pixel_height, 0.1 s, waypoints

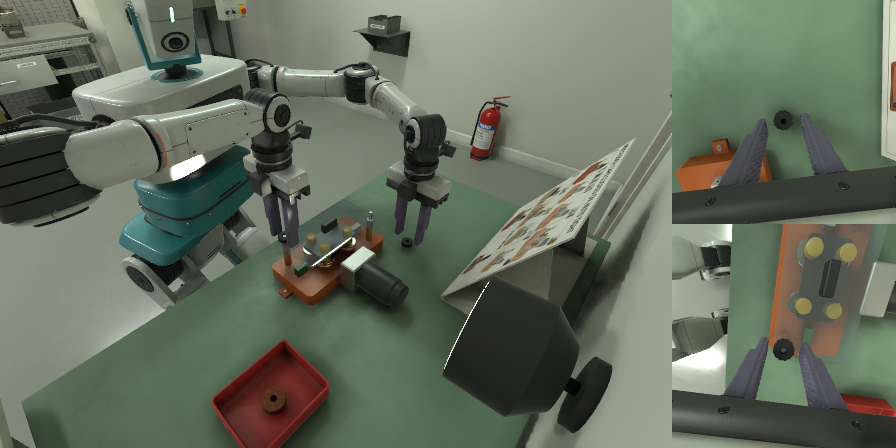R -111 459 522, 0 100 0, 73 0 -69, 42. L 170 535 610, 0 100 0, 70 0 -71, 44. Base. Camera 575, -1 64 77, 100 1 0

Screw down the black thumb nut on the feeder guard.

R283234116500500500497 L408232041 B500500500
